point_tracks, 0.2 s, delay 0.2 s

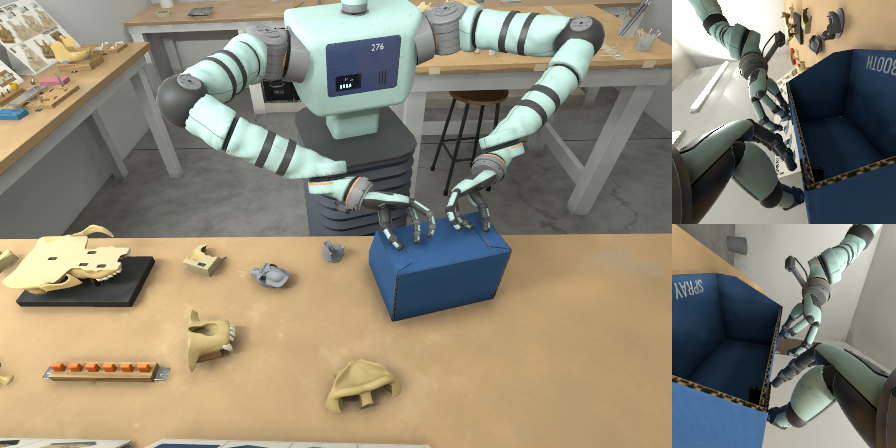R 141 29 700, 39 90 -21, 91 -41 -9, 32, tips 4 14 103, 17 46 105, 3 71 105. L 252 6 714, 3 97 -26, 94 6 34, 31, tips 5 -8 103, 17 -33 96, 3 -71 105. Base. Camera 655, -4 -74 -67
0: (384.4, 181.9, 0.725)
1: (398.2, 244.4, 0.702)
2: (424.3, 232.9, 0.698)
3: (0.004, 0.014, 0.103)
4: (0.017, 0.046, 0.105)
5: (0.003, 0.071, 0.105)
10: (461.0, 167.4, 0.744)
11: (479.4, 227.1, 0.722)
12: (457.4, 225.6, 0.705)
13: (0.005, -0.008, 0.103)
14: (0.017, -0.033, 0.096)
15: (0.003, -0.071, 0.105)
base: (0.000, 0.000, 0.000)

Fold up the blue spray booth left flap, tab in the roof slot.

0: (384.0, 184.0, 0.726)
1: (396.7, 247.0, 0.705)
2: (425.0, 234.4, 0.700)
3: (0.014, 0.009, 0.104)
10: (462.5, 168.7, 0.747)
11: (479.9, 228.6, 0.726)
12: (458.0, 226.6, 0.708)
13: (0.013, -0.008, 0.103)
15: (0.003, -0.070, 0.105)
